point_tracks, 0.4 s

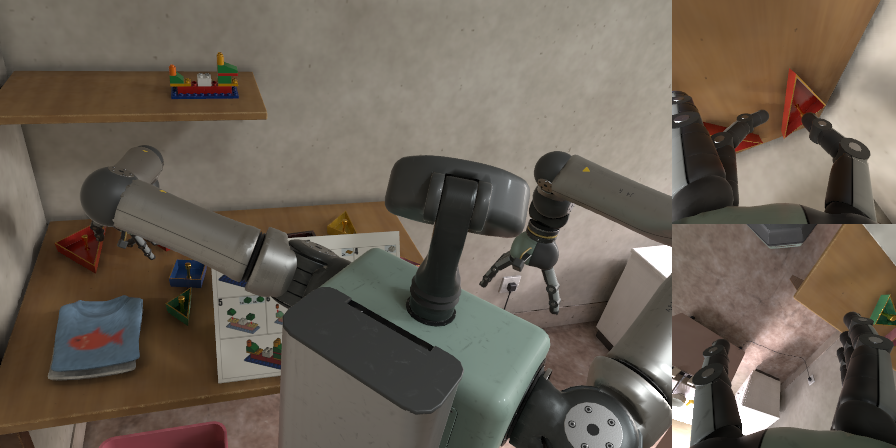R 397 144 1136, -8 83 55, -79 -39 47, 126, tips 0 -75 145, 23 74 147, 0 74 147, -23 74 147. L -568 41 1348, -55 54 64, -84 -30 -46, 38, tips 0 30 145, 23 -100 131, 0 -25 147, -23 -100 131. Base. Camera 929, 8 -83 -55
0: (535.9, 244.9, 1.070)
1: (553.1, 305.9, 1.101)
2: (488.1, 275.3, 1.170)
3: (0.000, -0.075, 0.145)
4: (0.023, 0.074, 0.147)
5: (0.000, 0.074, 0.147)
6: (-0.023, 0.074, 0.147)
10: (126.2, 213.3, 1.271)
11: (100.6, 235.8, 1.334)
12: (124.0, 242.4, 1.361)
13: (0.000, 0.030, 0.145)
14: (0.023, -0.100, 0.131)
15: (0.000, -0.025, 0.147)
16: (-0.023, -0.100, 0.131)
base: (0.000, 0.000, 0.000)

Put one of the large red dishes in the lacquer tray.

0: (535.9, 245.0, 1.070)
1: (553.0, 305.9, 1.101)
2: (488.1, 275.3, 1.170)
10: (113.3, 209.5, 1.299)
11: (84.9, 231.6, 1.354)
12: (107.1, 228.5, 1.397)
13: (0.000, 0.029, 0.145)
14: (0.023, -0.103, 0.128)
15: (0.000, -0.027, 0.147)
16: (-0.023, -0.103, 0.128)
